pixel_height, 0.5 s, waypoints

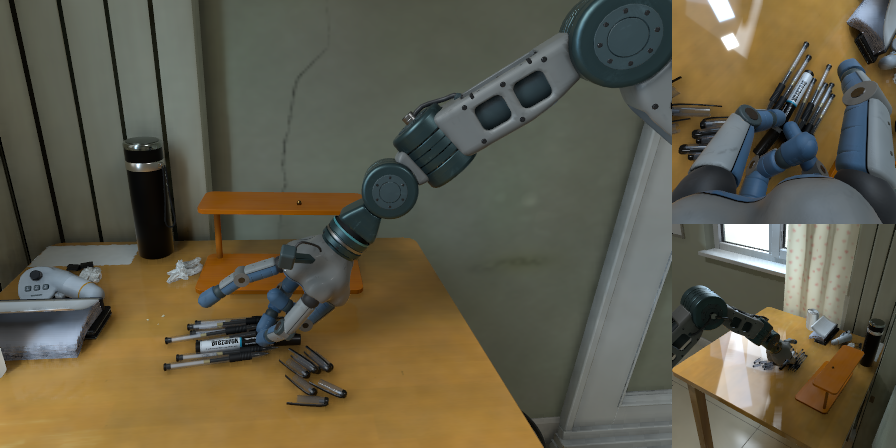R -83 395 546, -60 80 -7, -12 0 99, 3, tips 0 -10 158, 93 0 158, 0 12 158, 24 0 99. Camera 422, 1 39 92, 100 -3 0

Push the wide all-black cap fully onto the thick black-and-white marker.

R266328028500500500502t500498499i500500500m500500499r500500500
